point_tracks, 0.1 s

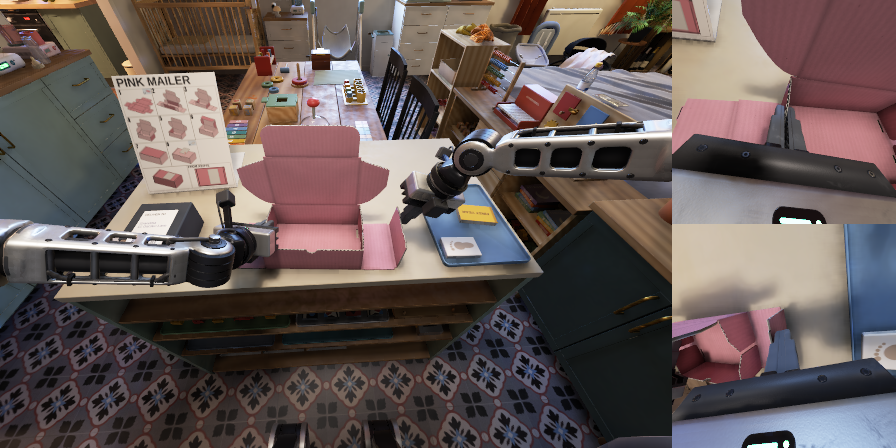R 157 -14 556, -33 48 81, 94 18 28, 0. L -160 3 564, 14 -26 96, 99 11 -11, 2. Base. Camera 476, 0 -66 -75
0: (439.2, 185.2, 0.459)
1: (399.8, 216.0, 0.553)
2: (407.3, 217.7, 0.559)
10: (240.0, 241.5, 0.450)
11: (271.0, 224.8, 0.563)
12: (261.9, 223.7, 0.565)
base: (0.000, 0.000, 0.000)

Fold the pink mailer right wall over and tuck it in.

0: (426.2, 194.0, 0.480)
1: (394.5, 223.7, 0.577)
2: (402.2, 224.8, 0.581)
10: (241.2, 244.6, 0.455)
11: (271.4, 228.1, 0.569)
12: (263.2, 227.1, 0.571)
